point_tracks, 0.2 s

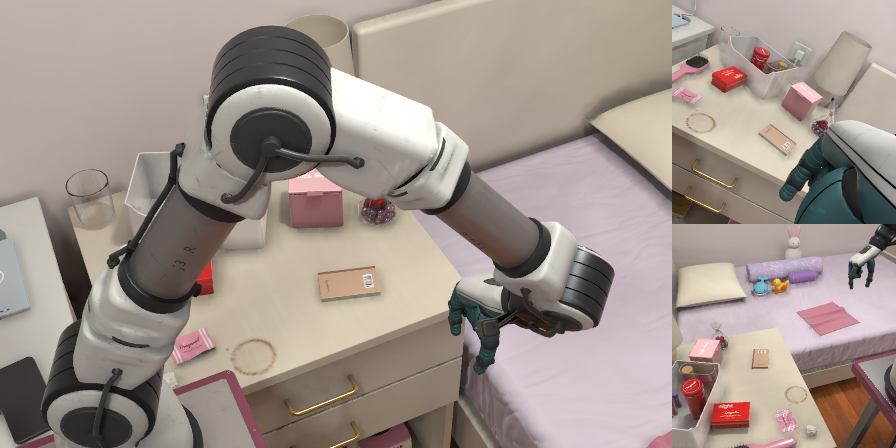R 168 152 1101, -9 75 65, -36 -64 68, 32, tips 16 14 126, 16 78 127, 6 43 72, -10 40 64. Camera 1823, -4 -73 -68
0: (487.4, 275.1, 1.023)
1: (477.4, 358.1, 1.084)
2: (458.4, 328.0, 1.119)
3: (0.016, 0.014, 0.126)
4: (0.016, 0.078, 0.127)
5: (0.006, 0.043, 0.072)
6: (-0.010, 0.040, 0.064)

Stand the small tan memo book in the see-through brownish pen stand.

0: (477.3, 258.3, 1.070)
1: (465.2, 345.6, 1.121)
2: (441.3, 304.6, 1.172)
3: (0.014, -0.001, 0.125)
4: (0.015, 0.094, 0.126)
5: (0.006, 0.043, 0.075)
6: (-0.010, 0.040, 0.066)
